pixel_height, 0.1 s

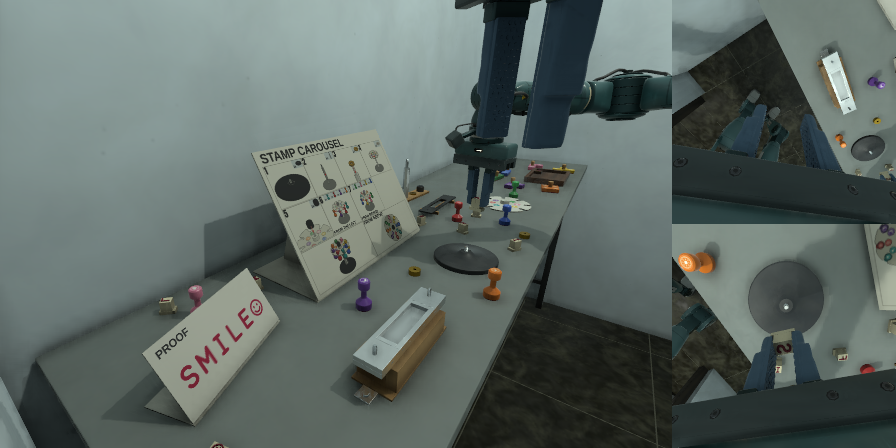R 299 229 700, 0 100 0, -62 0 78, 19. L 117 24 230, 0 100 0, -17 0 98, 40. Base. Camera 374, -1 37 93, 100 2 0

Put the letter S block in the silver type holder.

R469207144500495500489 L516122350500499500500
